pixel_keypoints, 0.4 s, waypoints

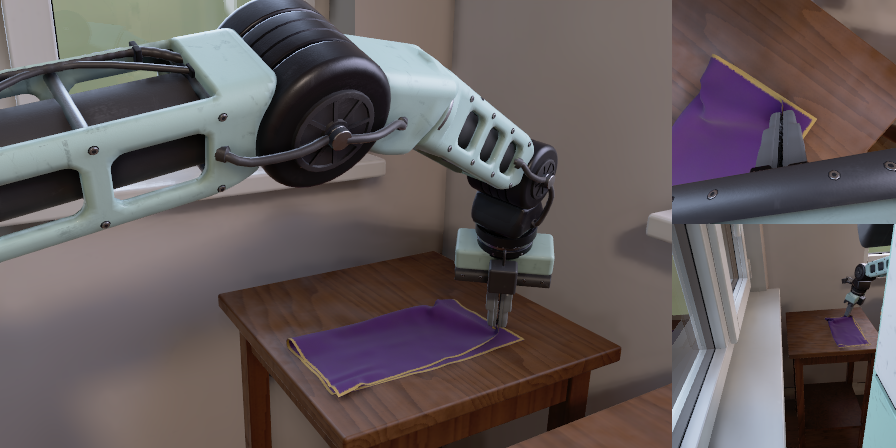R 209 118 837, 8 80 59, 97 7 -22, 2. Camera 398, 0 -95 -31

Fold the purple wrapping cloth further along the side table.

R670535498639639504687647493
